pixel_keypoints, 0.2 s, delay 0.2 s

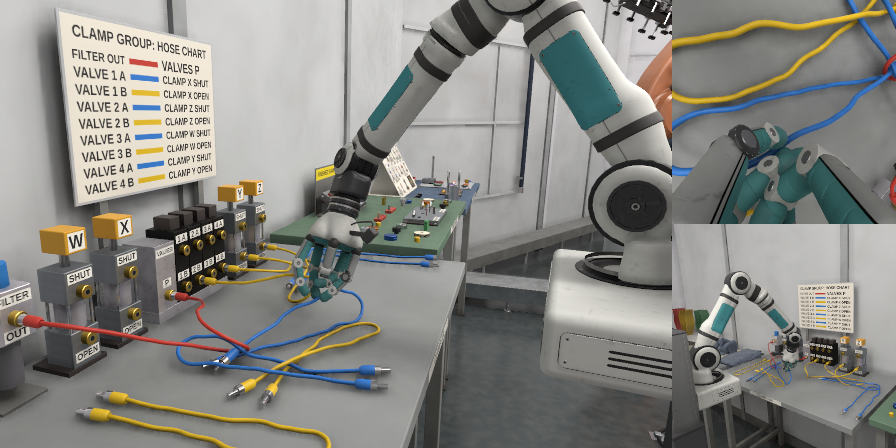R -30 126 936, -28 95 -13, -92 -22 33, 15, tips 0 -9 147, -20 7 93, 15 22 147, -6 8 147, 12 4 124. Base. Camera 393, 1 -98 -22

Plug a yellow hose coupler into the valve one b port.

R484498461476597474466594468t500505497i500500501m500500500r504496497l500500500 B500500500
